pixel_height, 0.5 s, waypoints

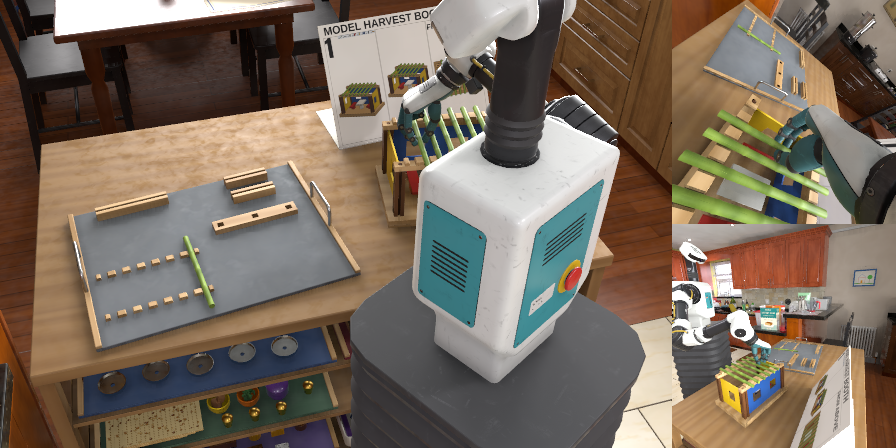R 163 913 1388, 0 100 0, -100 0 -7, 8, tips 14 35 124, 23 58 126, 6 58 126, -10 42 58, -22 41 52. Base. Camera 1076, -1 64 77, 100 2 0

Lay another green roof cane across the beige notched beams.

R418137163500500500505t500497500i500503500m500503500r500499500l500500500 B500500500
